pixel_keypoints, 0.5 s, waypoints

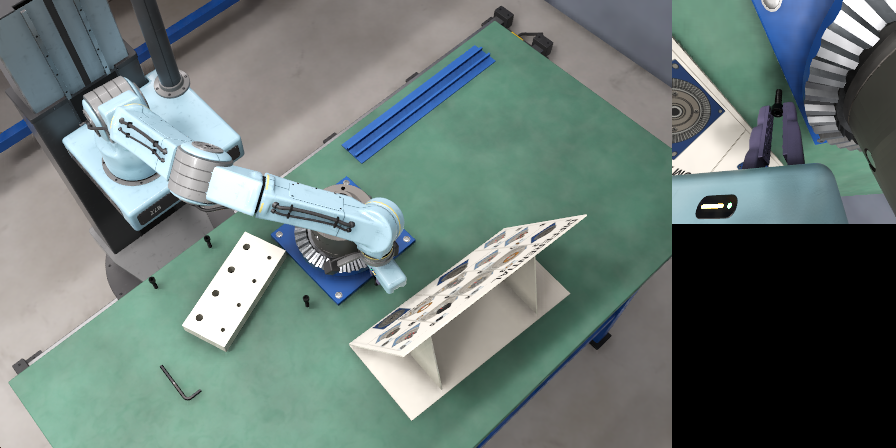R 81 97 1560, 4 49 87, -52 -73 44, 12. Base. Camera 1453, -4 -49 -87

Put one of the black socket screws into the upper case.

R539524493542573495535559493
